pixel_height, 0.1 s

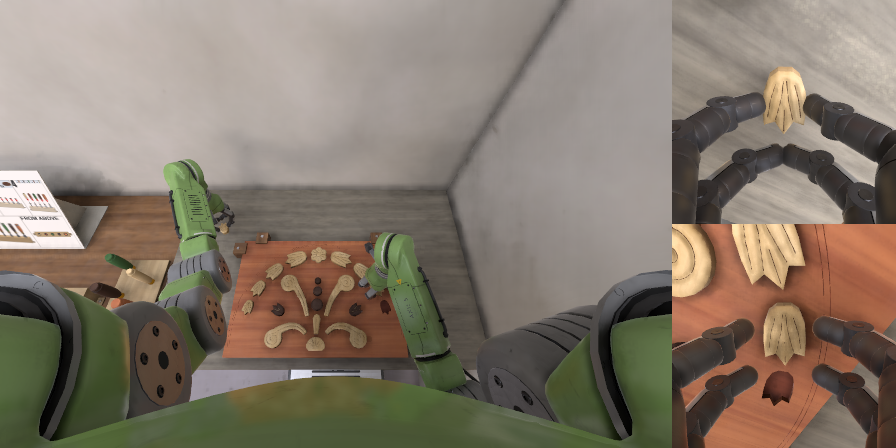R 128 760 219, 0 100 0, 87 0 49, 37, tips 18 -26 146, 18 27 146, -18 27 146, -18 -27 146. L -403 774 445, 0 100 1, -86 0 -50, 22, tips 18 19 146, 18 -19 146, -18 -6 141, -18 5 142. Base. Head 0 60. Camera 835, 0 87 49, 100 0 0

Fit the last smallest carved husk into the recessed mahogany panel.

R377284075500500500501t500500500i500500501m500500500r500500501 L218220075500501500485t500483493i500524490m500510495r500490495 B500500500
